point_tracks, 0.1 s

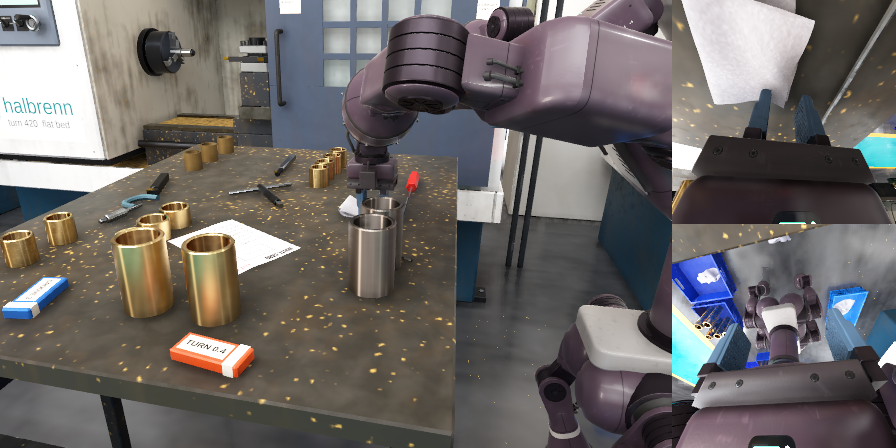R 337 -220 1000, 1 93 38, 23 -37 90, 94. L 76 -31 1003, 4 93 37, 96 7 -27, 32. Camera 373, -1 -93 -38
0: (505.6, 54.9, 0.954)
1: (500.4, 121.3, 0.948)
2: (496.3, 111.9, 1.051)
10: (371.2, 151.0, 0.958)
11: (384.1, 208.6, 0.996)
12: (359.7, 207.1, 1.010)

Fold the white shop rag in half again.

0: (505.9, 54.7, 0.954)
1: (500.7, 121.2, 0.948)
2: (496.5, 111.8, 1.051)
10: (372.9, 141.9, 0.952)
11: (384.4, 200.5, 0.991)
12: (359.8, 198.5, 1.004)
